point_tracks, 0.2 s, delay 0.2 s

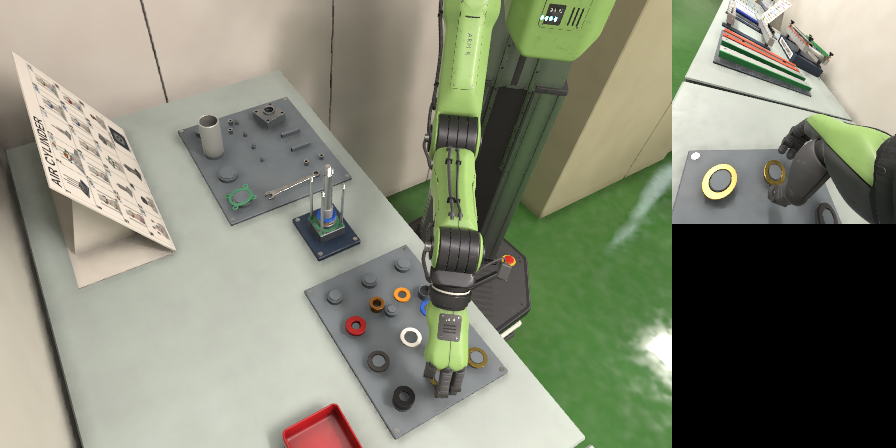R 181 245 900, -3 63 77, -11 77 -63, 47, tips 15 16 124, 24 78 125, 6 78 125, -10 41 66. Base. Camera 881, 3 -64 -77
0: (457.4, 335.3, 0.807)
1: (442.3, 350.5, 0.921)
2: (443.0, 388.2, 0.878)
3: (0.015, 0.016, 0.124)
4: (0.024, 0.078, 0.125)
5: (0.006, 0.078, 0.125)
6: (-0.010, 0.041, 0.066)
base: (0.000, 0.000, 0.000)

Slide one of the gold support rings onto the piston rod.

0: (454.9, 342.2, 0.822)
1: (440.4, 356.3, 0.937)
2: (441.0, 393.7, 0.894)
3: (0.015, 0.015, 0.124)
6: (-0.010, 0.041, 0.065)
